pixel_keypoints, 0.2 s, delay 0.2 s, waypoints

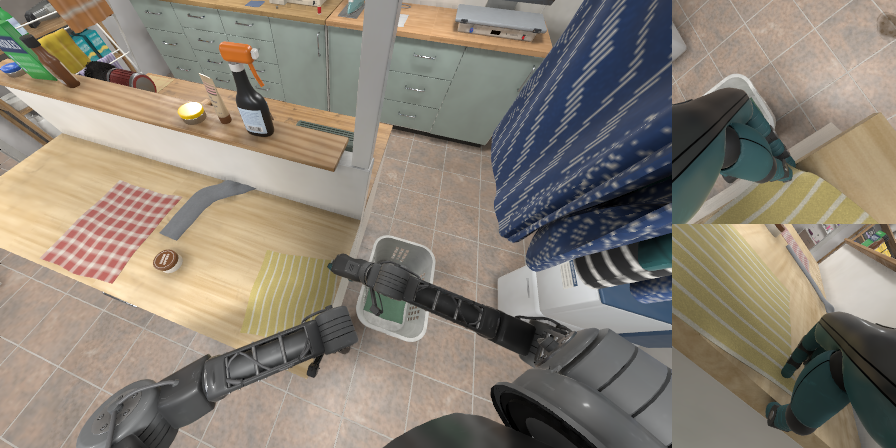R 17 149 737, -9 17 98, -92 -38 -2, 17, tips 16 27 123, 15 74 125, 6 44 71, -10 40 63. L -38 319 633, -57 22 79, -75 -52 -40, 0, tips 10 -44 125, 17 -51 125, 6 -45 63, -11 -43 56. Base. Camera 722, 0 -50 -87

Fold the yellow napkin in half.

R524578524510570517506567511t500509498i502483497m500500495r500501495 L512680501t506481493i503520491m500500501r500500500 B500500500
